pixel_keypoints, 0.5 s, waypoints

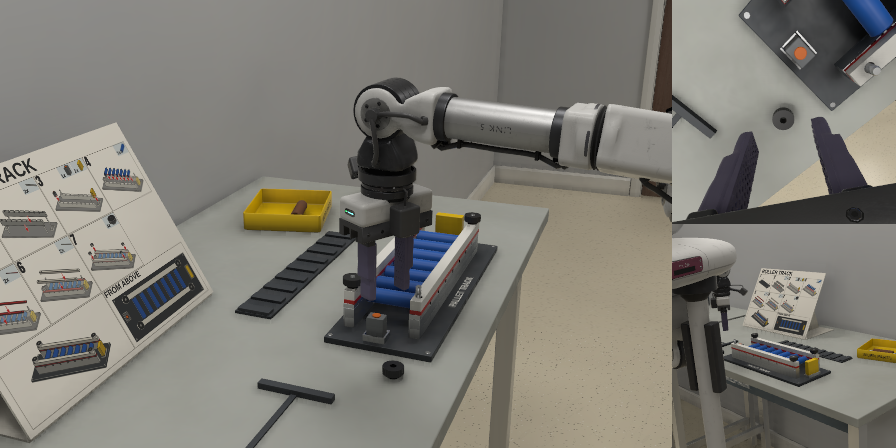R 62 76 1020, 0 94 34, 81 -20 55, 44. Base. Camera 1354, -1 -94 -34

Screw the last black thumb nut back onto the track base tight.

R556542498549691487559656509 B500500500
